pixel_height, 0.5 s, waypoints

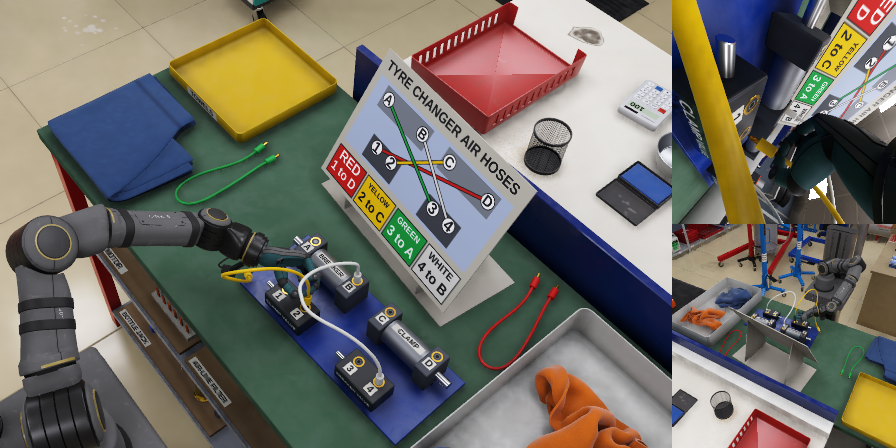R 2 1219 765, 51 29 -81, 84 2 54, 0, tips 15 30 91, 16 44 92, 5 38 53. Base. Camera 1315, 3 80 61, 100 -4 0

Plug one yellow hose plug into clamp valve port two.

R310294096500500500501t500507497i501492495m500500500 B500500500
